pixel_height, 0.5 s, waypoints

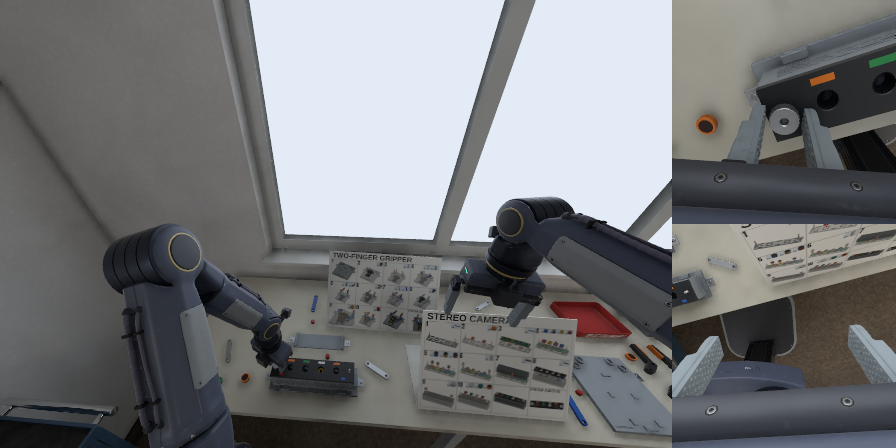R 292 402 280, 0 100 0, 97 0 -24, 110. L -183 740 338, 0 100 1, 89 0 -46, 31. Base. Camera 830, 0 55 83, 100 0 0

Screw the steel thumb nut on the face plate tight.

R479312428500500500500 L276363091500375500500 B500500500
